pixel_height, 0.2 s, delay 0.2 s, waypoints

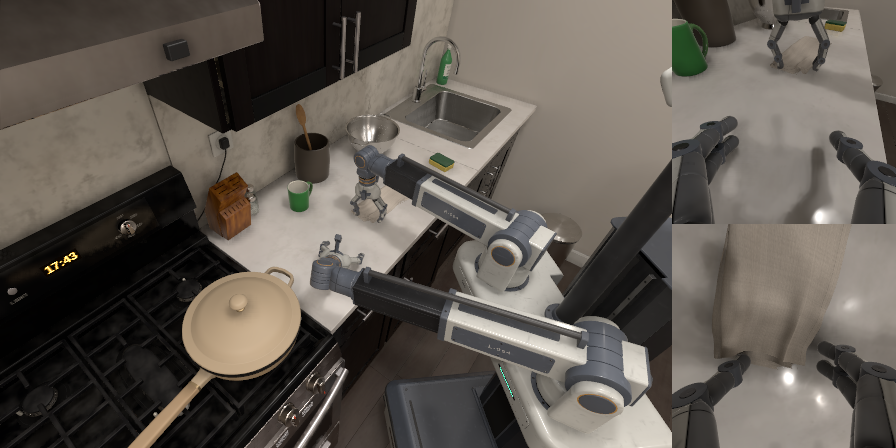R 142 930 1017, 11 99 -5, 90 -12 -42, 73, tips 0 -46 146, 12 44 147, -12 44 147. L 44 904 810, 25 53 81, 95 1 -30, 100, tips 0 59 145, 12 -58 147, -12 -58 147. Camera 952, 2 69 72, 100 -2 0

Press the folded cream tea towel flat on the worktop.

R368211033500500500501t500500500i500500500m500501500 L344249048500500500501t500500500i500500500m500500500
